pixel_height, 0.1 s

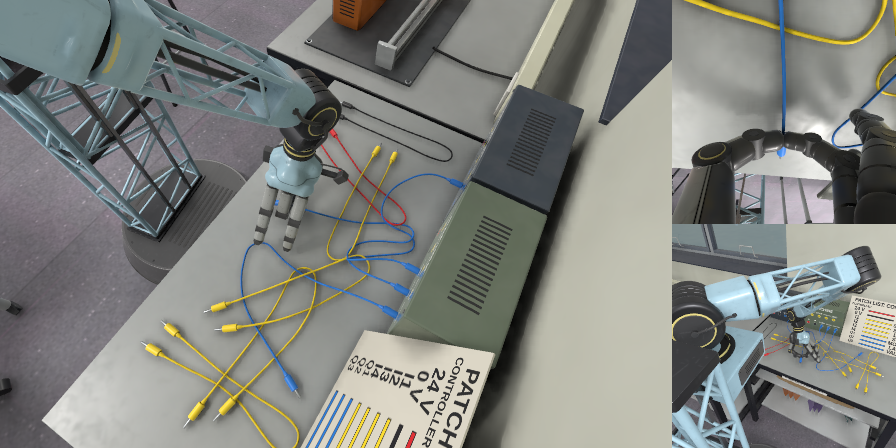R -89 682 405, -20 98 -8, -23 -13 -96, 0, tips 0 -11 159, 30 94 176, 0 7 161, -30 103 173. Camera 712, 2 89 46, 100 -3 0

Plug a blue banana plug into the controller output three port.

R290201038501492501501t500515489i500500500m500477483r500506496
